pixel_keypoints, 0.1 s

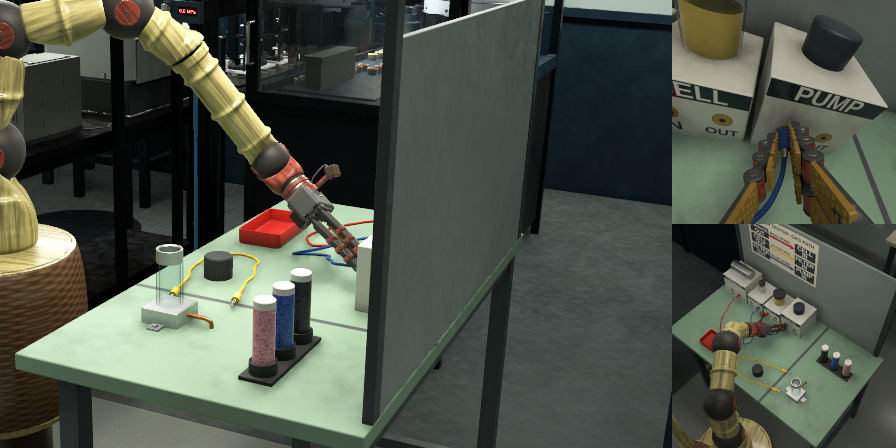R 48 67 1973, 65 70 -29, -33 -8 -94, 13. Camera 720, 4 -95 -30

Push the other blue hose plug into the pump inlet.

R483486501527550504519548497
